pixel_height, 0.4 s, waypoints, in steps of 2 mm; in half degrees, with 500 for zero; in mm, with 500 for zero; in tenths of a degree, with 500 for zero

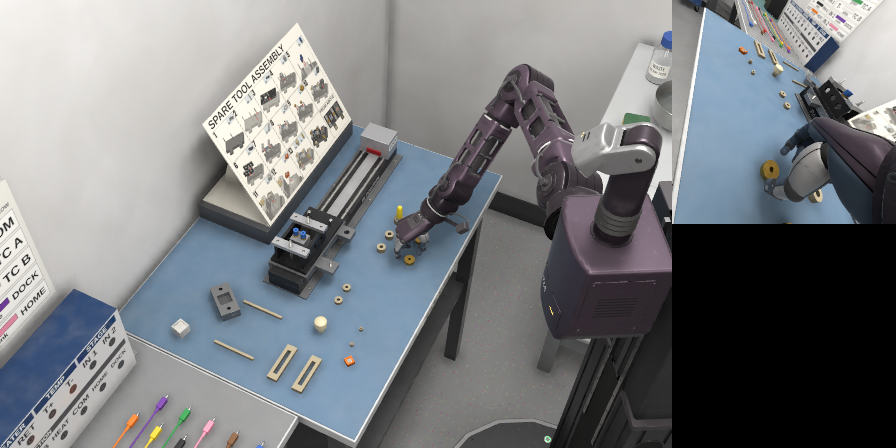R 147 1508 1222, -3 100 -1, -95 -3 -30, 21, tips 13 16 105, 13 63 105, 5 36 63, -9 34 56, -18 33 50. Base. Camera 2391, -1 75 66, 100 2 0

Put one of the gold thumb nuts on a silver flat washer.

R408258432500500500499t500500501i500500500m500500499r500500500l500500499 B500500500
